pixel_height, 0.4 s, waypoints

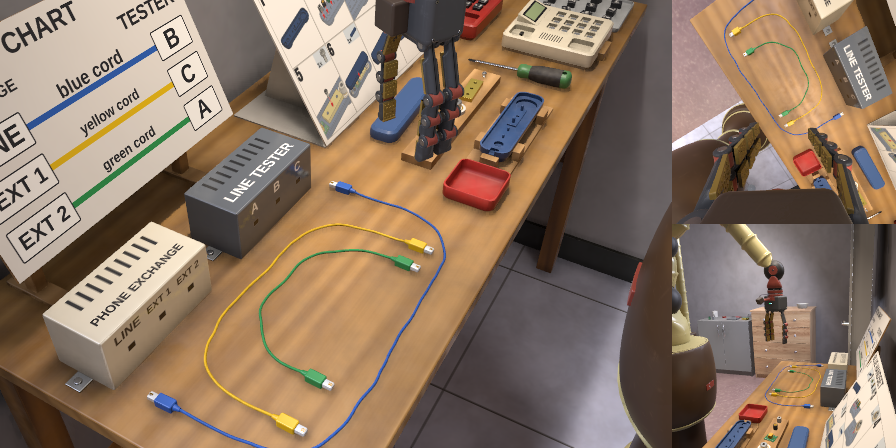R 89 474 723, 0 100 0, -54 0 84, 77. Camera 716, 0 66 75, 100 -1 0

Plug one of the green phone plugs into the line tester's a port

R404146204500409500447
